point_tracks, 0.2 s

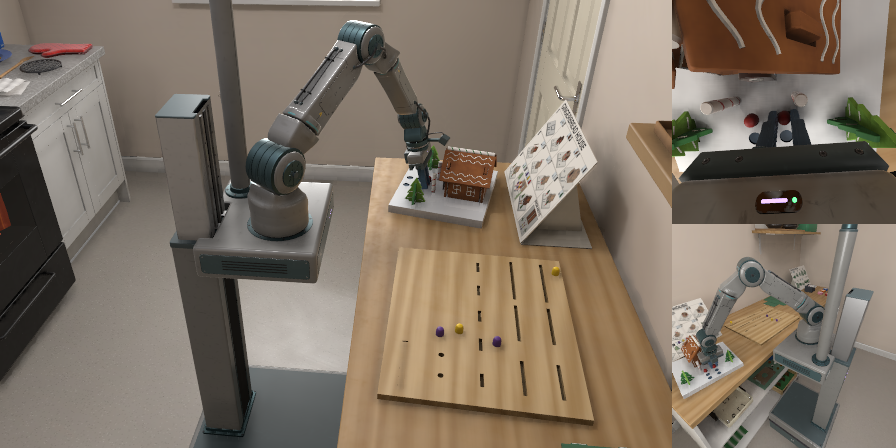R 279 -127 1912, 24 86 46, -35 52 -78, 18. Base. Camera 984, -1 -84 -55
0: (417.6, 147.1, 1.857)
1: (425.8, 179.4, 1.926)
2: (423.0, 185.0, 1.897)
base: (0.000, 0.000, 0.000)

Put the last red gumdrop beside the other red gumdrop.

0: (417.3, 147.5, 1.858)
1: (425.4, 179.9, 1.927)
2: (422.8, 185.2, 1.900)
